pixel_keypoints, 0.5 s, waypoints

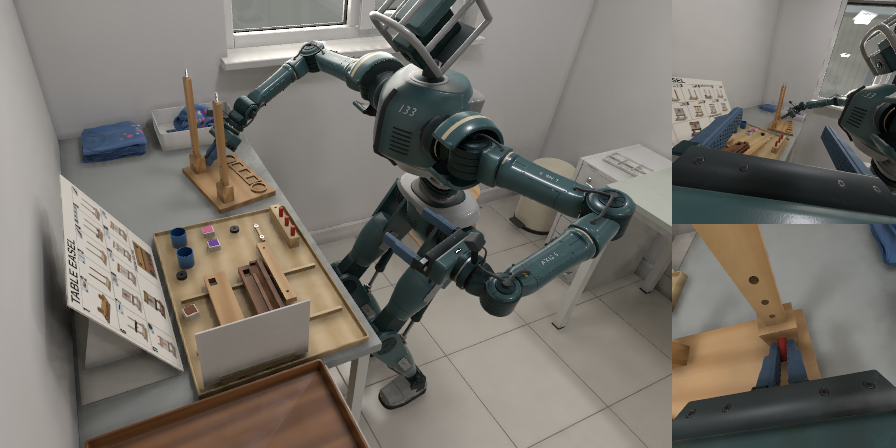R -414 -206 1586, -60 79 8, -60 -52 61, 10. L 142 6 947, -70 -57 44, 70 -40 59, 110. Base. Camera 876, 6 -79 -61

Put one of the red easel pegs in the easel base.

R393359500375408497369399502 L622559499592483500551524500 B500500500
